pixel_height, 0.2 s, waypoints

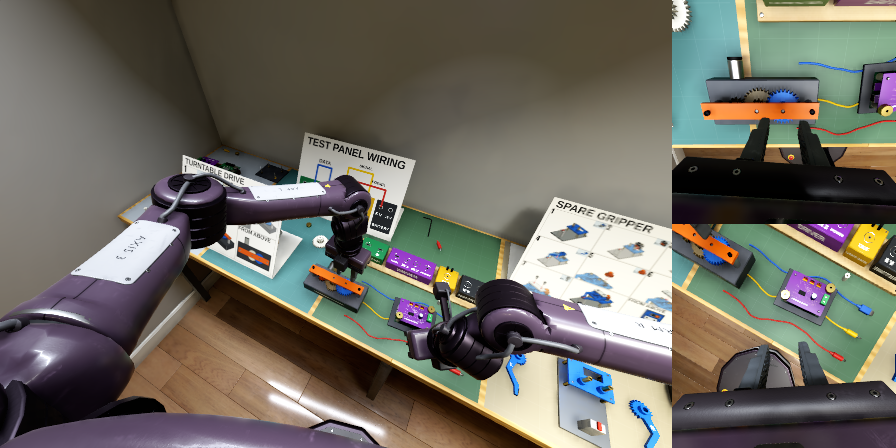R 184 598 201, -4 93 37, 99 0 12, 34. L 29 654 397, 0 100 -1, 84 0 -54, 34. Base. Camera 782, 0 75 67, 100 0 0

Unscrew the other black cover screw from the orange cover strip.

R420337184500500500500 L352276125500554500500 B500500500
